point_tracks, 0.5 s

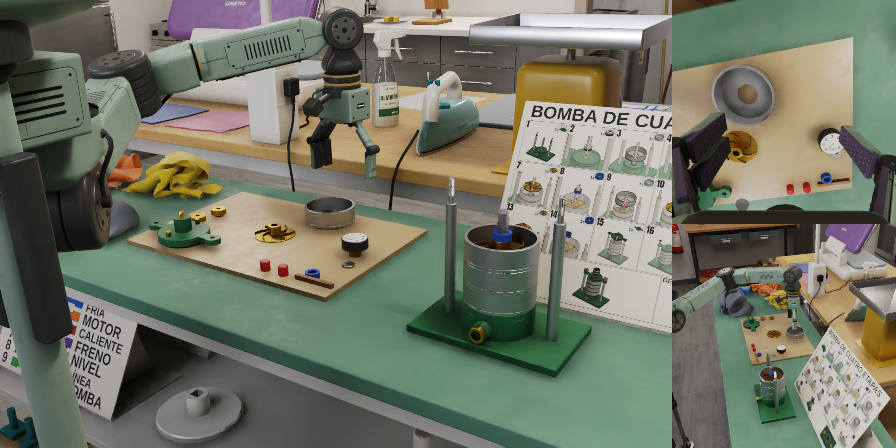R 17 -97 1280, 4 93 35, 70 23 -68, 111. Base. Camera 495, -4 -93 -36
0: (342.0, 102.1, 1.238)
1: (319.5, 162.6, 1.324)
2: (371.3, 175.4, 1.236)
base: (0.000, 0.000, 0.000)

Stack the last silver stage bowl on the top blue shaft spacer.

0: (326.8, 123.4, 1.308)
1: (306.9, 179.2, 1.396)
2: (354.0, 193.0, 1.306)
